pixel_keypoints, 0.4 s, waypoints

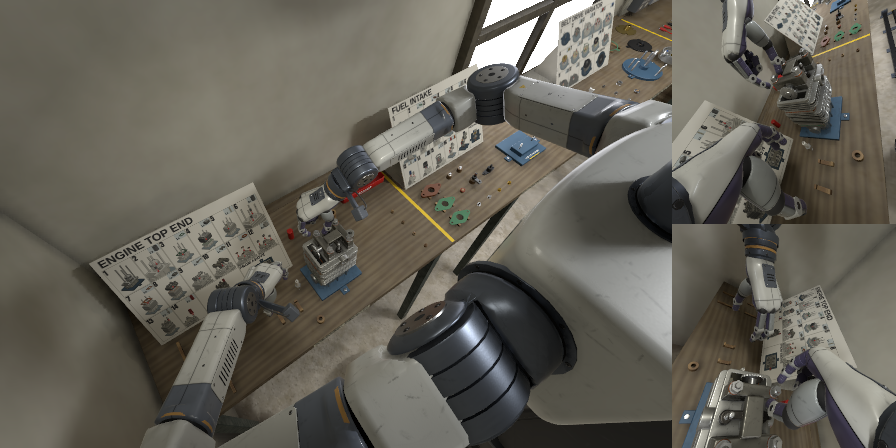R -53 14 852, 0 54 84, -98 18 -12, 15, tips 23 26 125, 21 67 126, 7 44 74, -10 40 66, -21 39 60. L -149 171 818, 0 54 84, -22 82 -53, 81, tips 15 2 124, 24 -95 125, 6 -95 125, -10 -40 66, -22 -39 59. Base. Camera 950, 0 -54 -84

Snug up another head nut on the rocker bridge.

R476466500482506499475507501t500522496i500486496m500500500r500500499l500500500 L431572500432633498446572502t500500500m500500500r500500499l501501500 B500500500
